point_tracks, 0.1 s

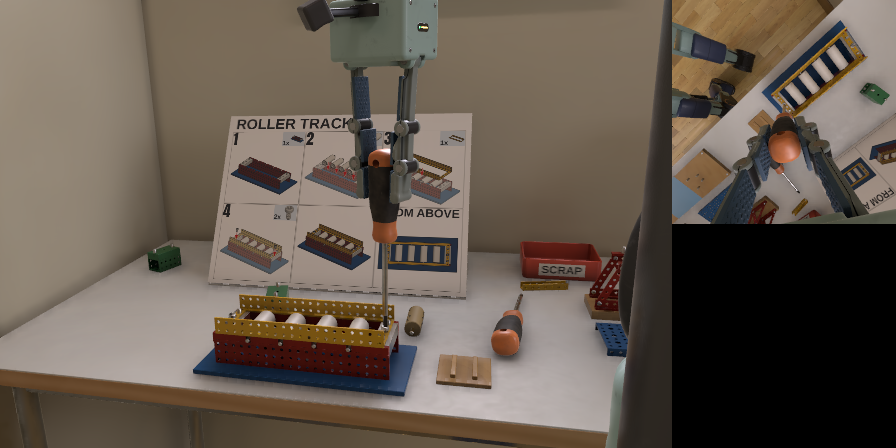R 51 -48 633, 2 97 25, -76 -15 64, 31. Base. Camera 347, -3 -97 -26
0: (381.9, 62.4, 0.603)
1: (402.1, 180.8, 0.617)
2: (363.7, 176.1, 0.650)
base: (0.000, 0.000, 0.000)

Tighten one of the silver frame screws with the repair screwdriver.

0: (380.6, 67.5, 0.606)
1: (390.4, 186.0, 0.617)
2: (374.0, 179.8, 0.655)
